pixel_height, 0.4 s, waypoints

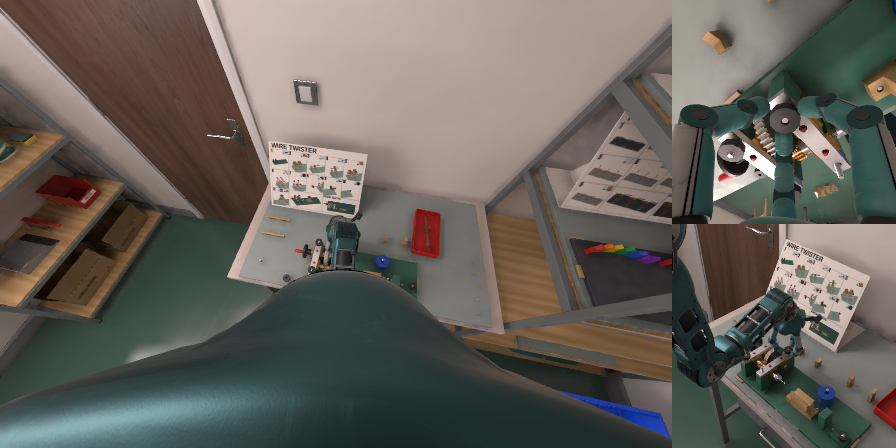R 12 794 365, 0 100 1, 17 1 -99, 31, tips 0 -24 151, 20 12 151, -21 12 151. Base. Camera 919, 0 87 50, 100 0 0

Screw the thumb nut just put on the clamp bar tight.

R338244124499427500504t500498501i502501501m499501500 B500500500
